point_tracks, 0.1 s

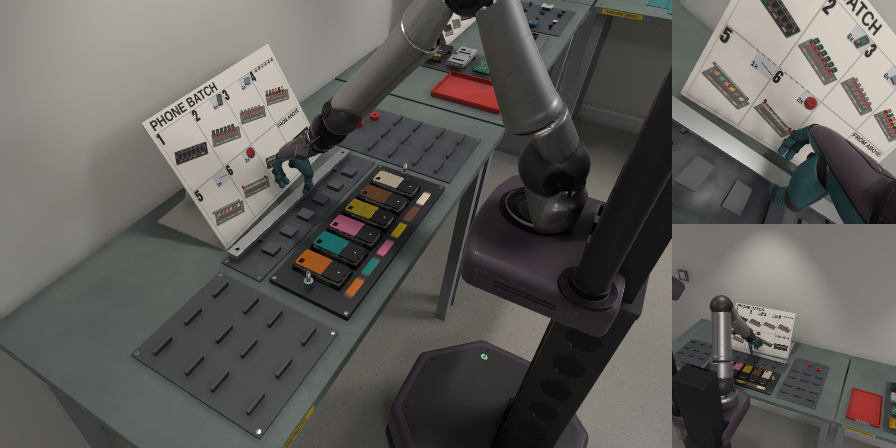R -93 -87 1146, 0 75 67, -85 -35 39, 44, tips 15 18 124, 23 77 126, 6 77 125, -10 40 66, -22 39 60. Camera 737, 0 -75 -67
0: (290.9, 139.1, 1.066)
1: (305.6, 189.0, 1.134)
2: (282.5, 180.0, 1.158)
3: (0.015, 0.018, 0.124)
4: (0.023, 0.077, 0.126)
5: (0.006, 0.077, 0.125)
6: (-0.010, 0.040, 0.066)
7: (-0.022, 0.039, 0.060)

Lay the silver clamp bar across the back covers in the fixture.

0: (290.6, 146.5, 1.078)
1: (303.4, 194.7, 1.147)
2: (283.8, 187.0, 1.168)
3: (0.015, 0.024, 0.123)
4: (0.023, 0.071, 0.125)
5: (0.006, 0.071, 0.125)
6: (-0.010, 0.040, 0.065)
7: (-0.021, 0.039, 0.059)
